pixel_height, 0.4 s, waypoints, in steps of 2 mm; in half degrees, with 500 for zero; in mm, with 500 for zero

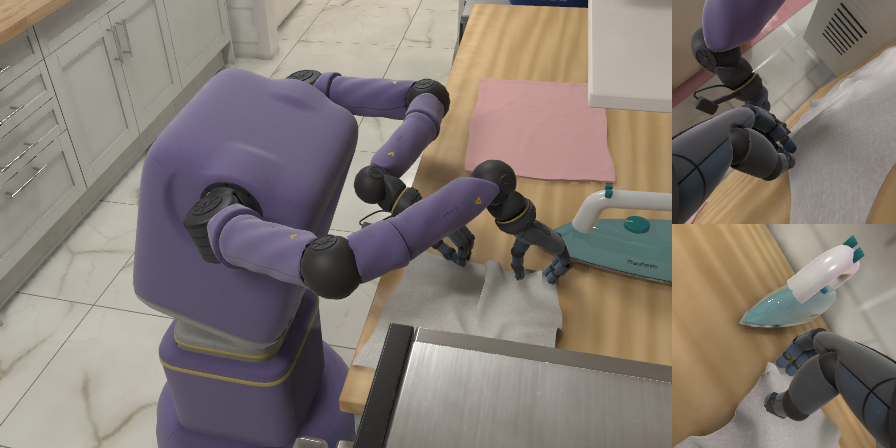R 290 812 901, -8 99 -14, 100 8 -3, 35, tips 17 15 105, 26 66 106, 7 66 106. L 167 814 955, 49 82 -31, -68 58 45, 0, tips 17 -36 104, 26 -49 107, 7 -49 107. Camera 1730, -4 61 79, 100 6 0

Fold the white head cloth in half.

R534277453500500502501t500500500i500501500m500501500 L457260453501500500506t500509502
